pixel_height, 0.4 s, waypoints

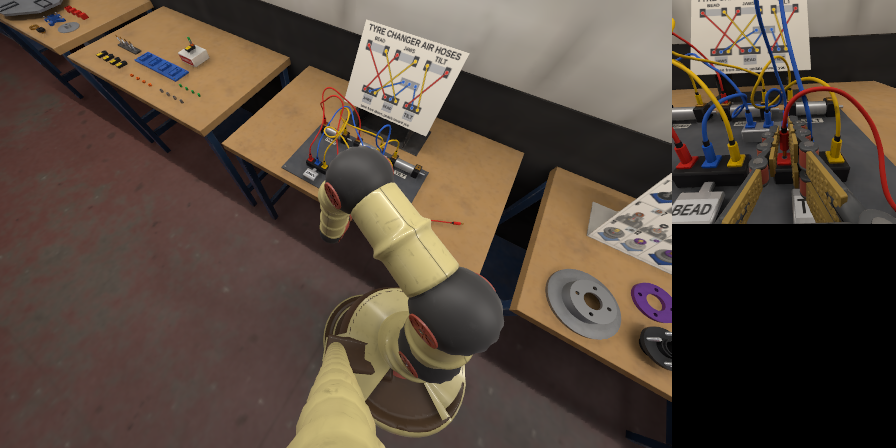R 133 760 525, 53 19 83, 84 0 -54, 12. Base. Camera 854, 0 91 42, 100 0 0

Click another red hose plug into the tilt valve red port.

R367184093500500500488 B500500500
